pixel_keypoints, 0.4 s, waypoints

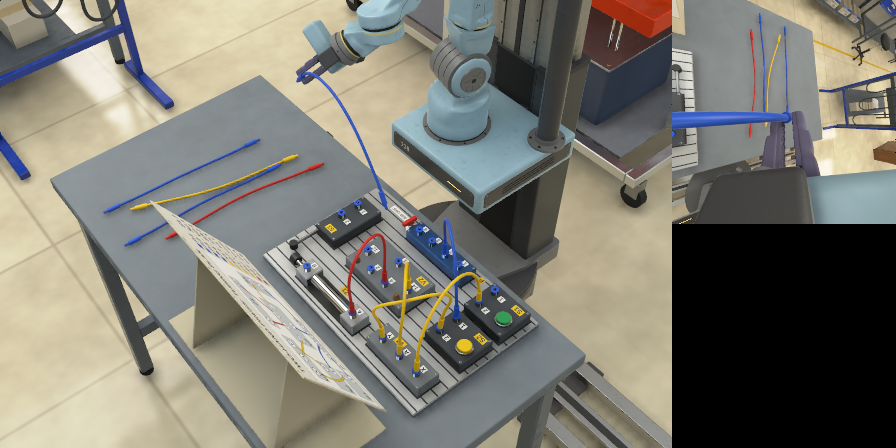R -59 -297 1736, -75 46 47, -56 -83 -8, 9. Base. Camera 1398, -5 -67 -74

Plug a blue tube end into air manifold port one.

R566249461528322456521311461
